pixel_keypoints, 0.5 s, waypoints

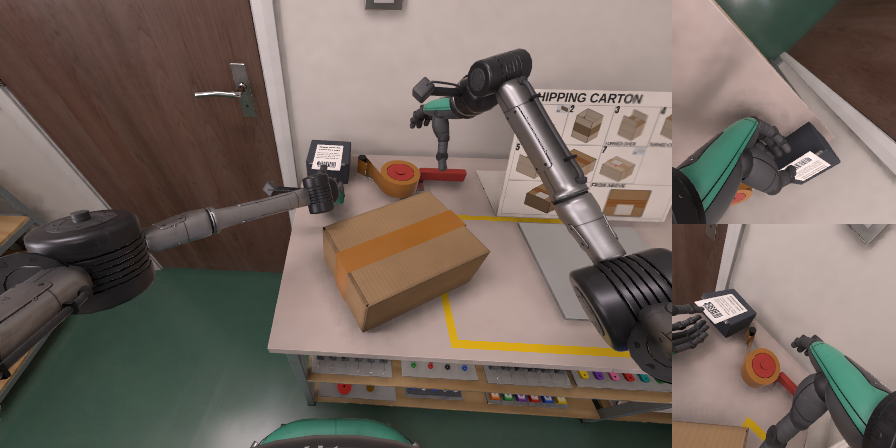R 199 -167 613, -1 65 76, -16 -75 64, 96, tips 15 -33 109, 21 127 110, 4 127 111, -13 128 108, -30 123 86. L -29 -131 732, 9 -74 67, 0 -67 -74, 21, tips 16 -30 123, 21 -65 125, 4 -67 125, -12 -66 122, -28 -68 109. Base. Head 0 45. Camera 1358, 0 -66 -75

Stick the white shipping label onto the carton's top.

R605304500t500500500i500500500m500500500r500500500l500500500 L484463521489410521489424513t499503502i500499500m500501501r500500500l500500500 B500500500
